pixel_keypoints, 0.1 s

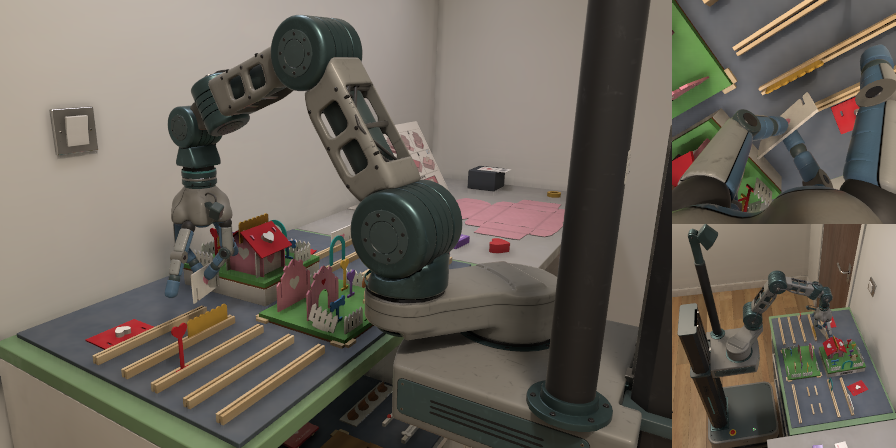R -238 85 1015, 0 96 28, -96 -8 28, 0, tips 0 -7 156, 109 0 150, 0 8 156, -109 0 150. Base. Camera 470, 0 -96 -27

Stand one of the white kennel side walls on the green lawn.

R382464498391559501381559495t500528479i493500504m500460464r505500503 B500500500
